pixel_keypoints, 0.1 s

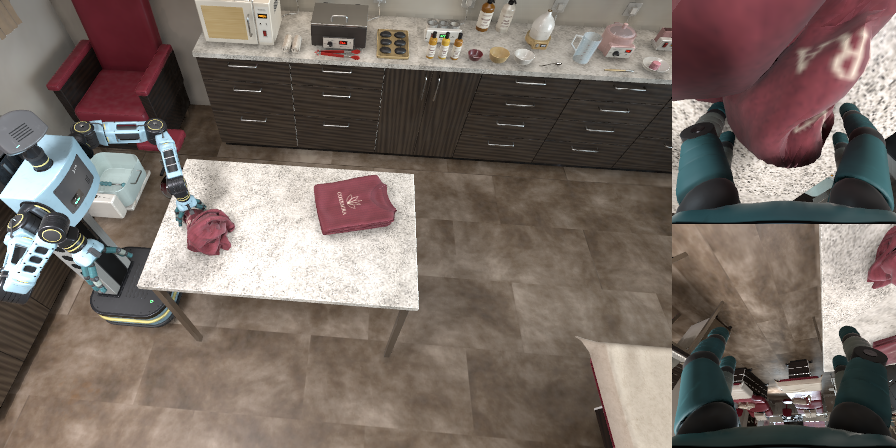R -710 149 1267, 34 63 70, 34 -78 53, 112, tips 19 -66 131, 19 66 131, -19 66 131, -19 -66 131. L -664 -41 1844, -1 56 83, -84 44 -31, 112, tips 19 66 131, 19 -66 131, -19 -66 131, -19 66 131. Base. Camera 1540, 1 -56 -83

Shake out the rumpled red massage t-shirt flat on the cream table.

R248535500m500500500r500500500 L349464504343496503370477503 B500500500
